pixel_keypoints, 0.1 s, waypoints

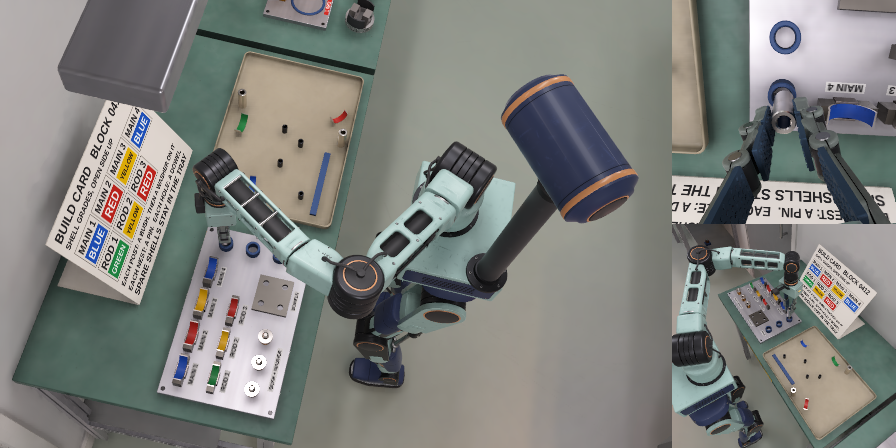R -252 14 1661, -8 41 91, 12 91 -40, 21. Base. Camera 1641, 10 -42 -90

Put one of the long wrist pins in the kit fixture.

R386475504387503501388514506 B500500500
